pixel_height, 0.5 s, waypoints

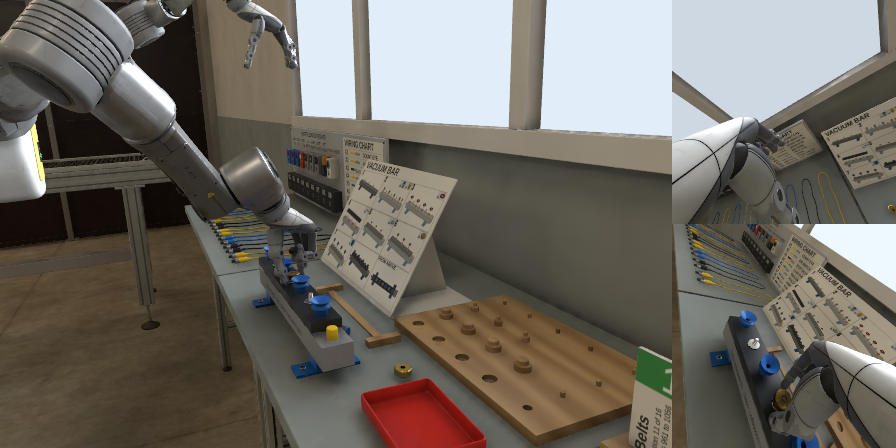R -99 323 917, 0 100 -1, 53 1 85, 21, tips 14 25 134, 16 77 136, 7 47 80, -10 43 71. L -159 -91 1338, 0 100 0, -84 0 -54, 104, tips 9 10 133, 25 -112 135, 6 -113 135, -11 -113 131. Camera 415, -1 24 97, 100 5 0

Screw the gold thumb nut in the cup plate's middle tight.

R292272094501474501499t500501500i500500500m500500499r500501500 L270062506500500500500
